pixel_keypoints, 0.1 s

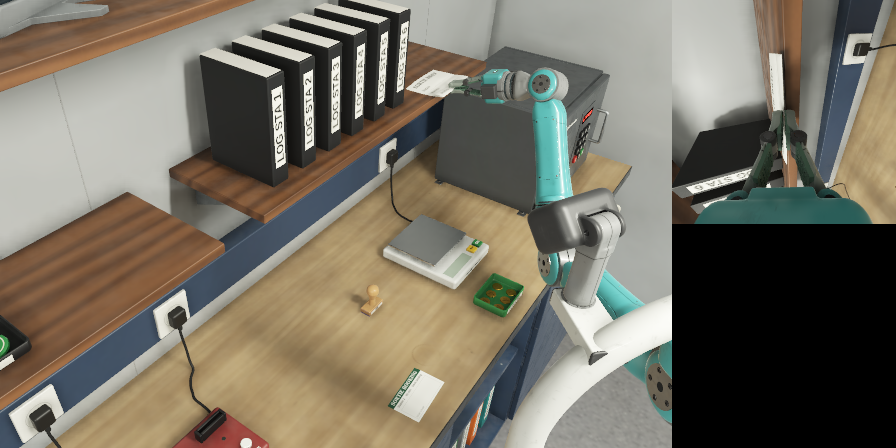R 299 -343 1559, -77 -13 62, 21 87 44, 2. Camera 2029, 1 -80 -60

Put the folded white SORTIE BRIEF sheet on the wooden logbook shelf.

R663296501616278495620314507
